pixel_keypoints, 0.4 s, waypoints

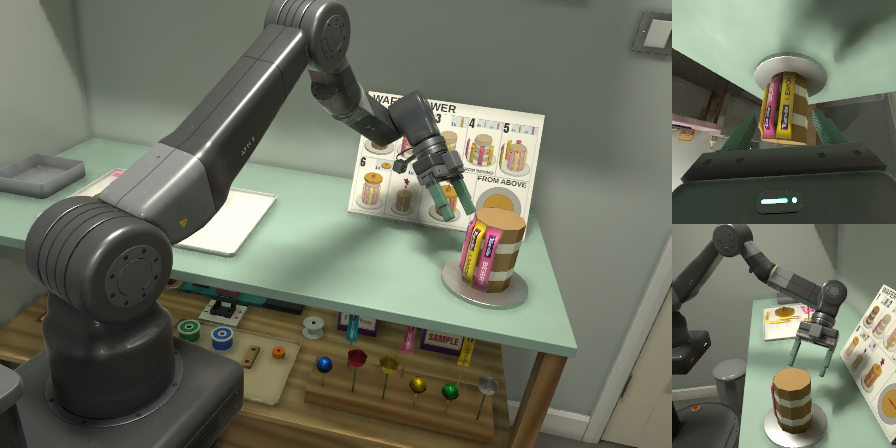R 244 -25 1039, 39 91 -16, 65 -14 75, 81. Base. Camera 561, 9 -88 -46

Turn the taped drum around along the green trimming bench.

R620346437627443443632434491 B500500500
